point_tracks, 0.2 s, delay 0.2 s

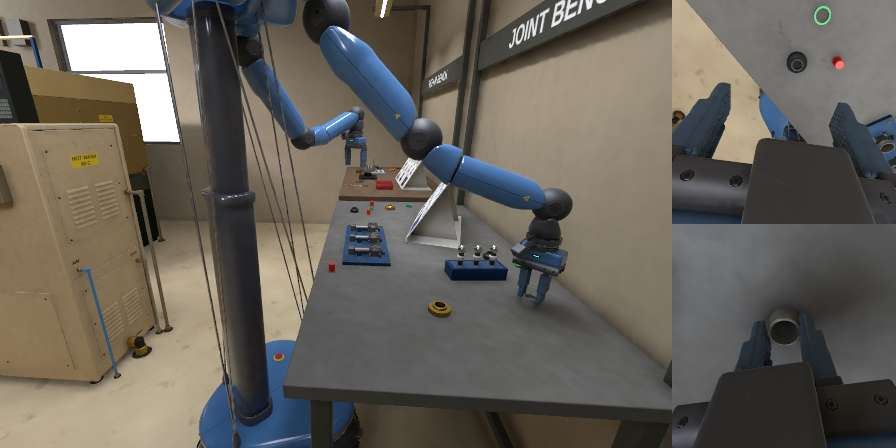R 474 170 752, 0 95 31, 63 24 -74, 29. L 94 -293 1501, 0 95 31, 65 24 -72, 94. Base. Camera 424, 0 -95 -31
0: (540.5, 247.3, 0.714)
1: (519.4, 288.9, 0.770)
2: (541.6, 297.2, 0.733)
10: (354.9, 136.9, 1.464)
11: (362.7, 163.7, 1.460)
12: (346.4, 161.4, 1.542)
base: (0.000, 0.000, 0.000)

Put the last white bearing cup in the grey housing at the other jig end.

0: (542.8, 232.2, 0.703)
1: (527.6, 277.9, 0.748)
2: (537.1, 280.8, 0.734)
